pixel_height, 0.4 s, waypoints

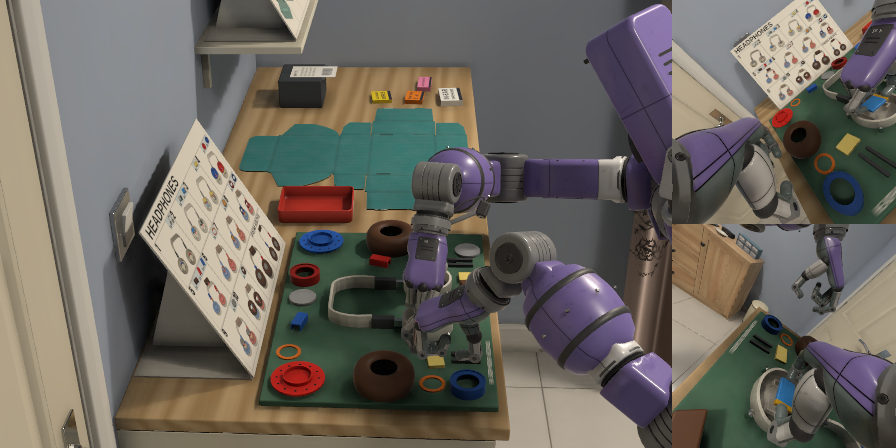R 125 953 1400, -7 100 1, -21 0 -98, 22, tips 17 22 106, 17 72 107, 6 45 64, -10 42 57. L 129 890 1194, 0 100 0, 97 0 -24, 22, tips 16 -21 106, 17 -73 108, 6 -43 74, -10 -40 66. Base. Camera 988, -1 48 87, 100 3 0

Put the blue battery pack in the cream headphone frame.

R427317030500498500485t500503499i500496500m500500500r500499501 L441359098500500500501t501500500i499500500m500500500r500500500 B500500500
